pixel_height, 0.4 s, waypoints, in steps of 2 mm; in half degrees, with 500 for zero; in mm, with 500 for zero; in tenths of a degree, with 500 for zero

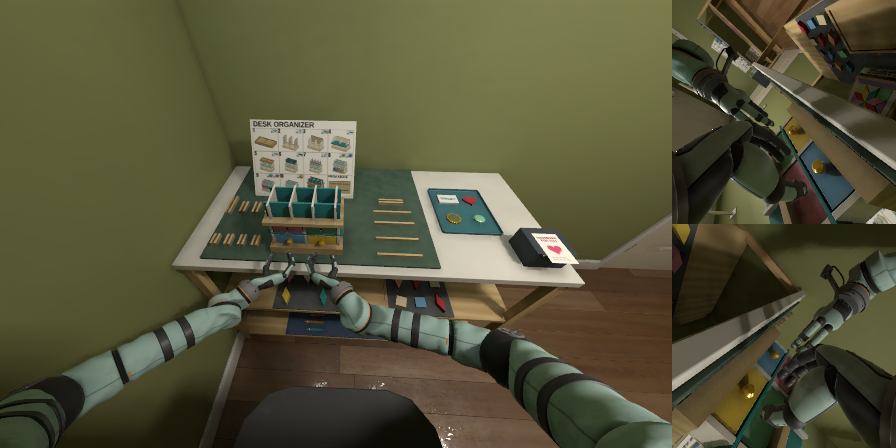R -38 553 387, 2 0 100, -100 0 2, 35, tips 13 15 104, 18 63 105, 3 63 105. L -167 557 393, 9 -6 99, -100 0 9, 36, tips 12 -15 105, 18 -63 105, 3 -63 105. Base. Camera 1430, 0 73 69, 100 0 0

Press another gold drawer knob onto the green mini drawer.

R351260446472538507500t500500500i500500500m500500500 L280256437500500500499t500500500i500500500m500500500 B500500500
